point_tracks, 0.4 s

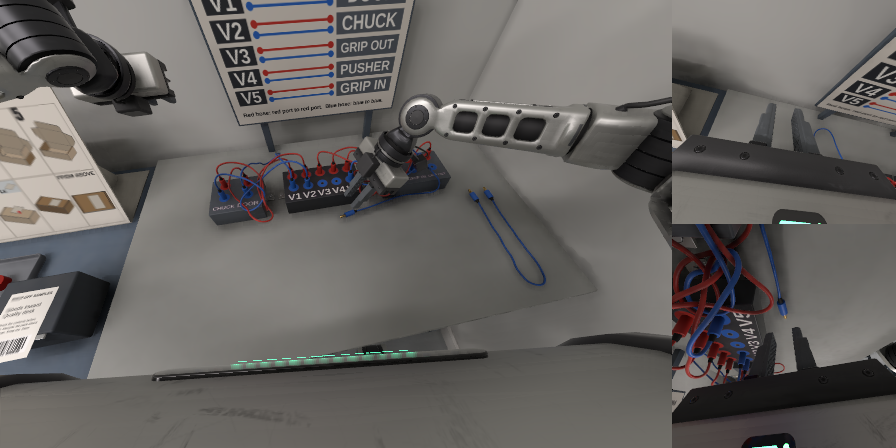R 40 -60 507, -48 57 66, 42 82 -40, 23. L -330 -237 419, -18 -28 94, 97 -20 12, 23. Base. Head -3 57. Camera 463, 0 -54 -84
0: (386.3, 155.8, 0.427)
1: (348.4, 189.4, 0.515)
2: (357.0, 204.2, 0.498)
10: (108.9, 73.7, 0.306)
11: (170.8, 94.8, 0.422)
12: (146.4, 97.6, 0.417)
base: (0.000, 0.000, 0.000)
head: (-0.059, 1.001)

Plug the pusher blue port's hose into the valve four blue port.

0: (383.1, 171.5, 0.459)
1: (348.6, 200.6, 0.549)
2: (356.7, 214.8, 0.531)
10: (109.0, 73.8, 0.306)
11: (170.9, 94.8, 0.422)
12: (146.5, 97.7, 0.417)
head: (-0.057, 0.998)
